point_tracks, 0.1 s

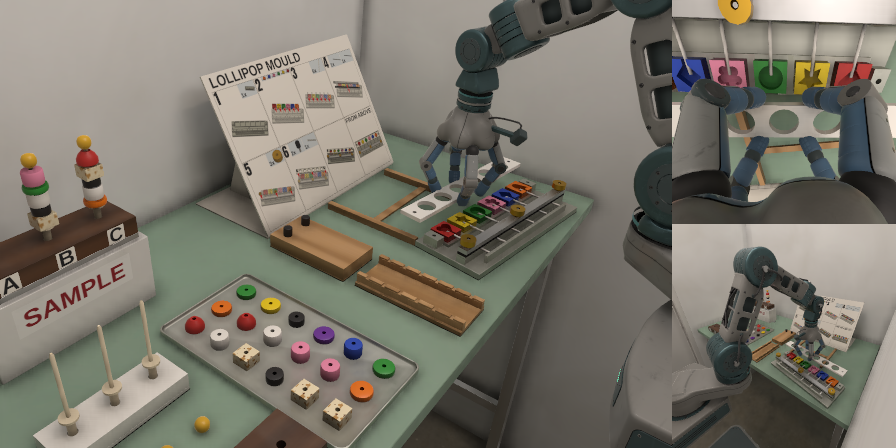R 232 -70 1120, -5 85 52, -100 -3 -4, 62, tips 0 -40 157, 40 0 157, 0 41 157, -40 0 157. Base. Camera 1434, 4 -85 -52
0: (468.3, 126.9, 1.057)
1: (479.1, 187.0, 1.122)
2: (436.1, 185.4, 1.118)
3: (0.000, -0.040, 0.157)
4: (0.040, 0.000, 0.157)
5: (0.000, 0.041, 0.157)
6: (-0.040, 0.000, 0.157)
base: (0.000, 0.000, 0.000)

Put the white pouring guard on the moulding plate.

0: (478.6, 128.9, 1.053)
1: (485.6, 189.2, 1.116)
2: (450.1, 187.9, 1.114)
3: (0.000, -0.027, 0.153)
4: (0.020, 0.000, 0.150)
5: (0.000, 0.021, 0.150)
6: (-0.020, 0.000, 0.150)
